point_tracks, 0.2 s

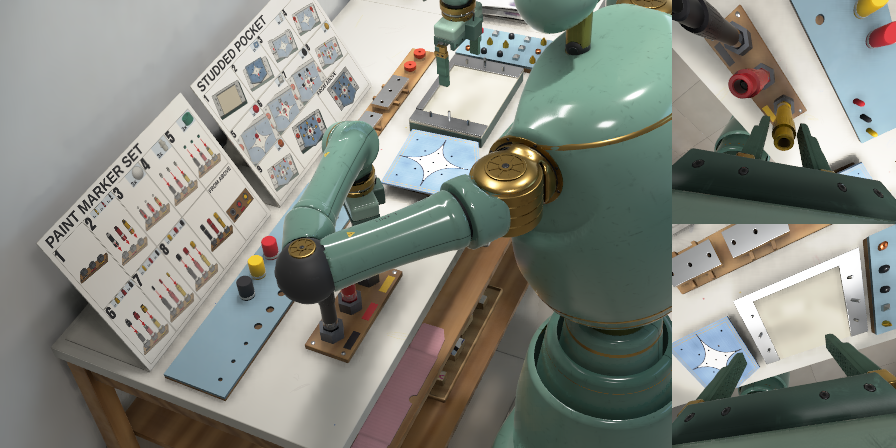R 251 -323 2073, 11 71 69, 58 -62 53, 110. L 46 23 1786, 11 72 69, -27 -65 71, 39. Base. Camera 1379, -11 -71 -69
0: (457.1, 12.5, 1.989)
1: (442.2, 80.5, 2.038)
2: (475.2, 46.2, 2.108)
10: (354.7, 184.9, 1.703)
11: (356.5, 225.1, 1.807)
12: (366.2, 247.3, 1.765)
base: (0.000, 0.000, 0.000)

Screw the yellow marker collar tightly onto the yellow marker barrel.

10: (354.4, 184.6, 1.703)
11: (356.7, 225.7, 1.805)
12: (365.5, 246.0, 1.767)
